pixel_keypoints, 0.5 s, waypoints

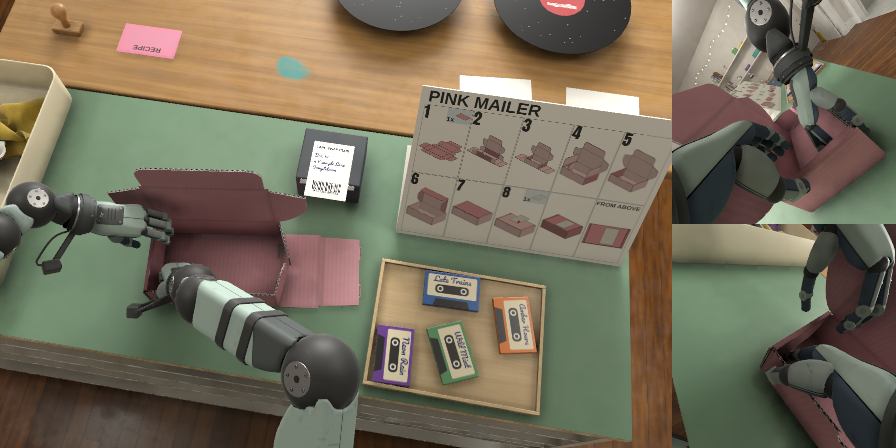R -291 137 1096, -26 66 71, -26 -75 61, 32, tips 31 45 100, 22 89 104, 3 90 105, -13 84 104. L -319 30 1074, 25 35 90, -97 16 20, 44, tips 12 -11 104, 17 -67 105, 3 -68 105, -10 -68 102. Base. Camera 1100, 1 -38 -92

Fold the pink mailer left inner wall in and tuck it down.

R341554506337631507334606500t498506497i503500500m500500499r497494501 L284500539303540535339532535t500500501i500500500m500500500r500500500 B500500500
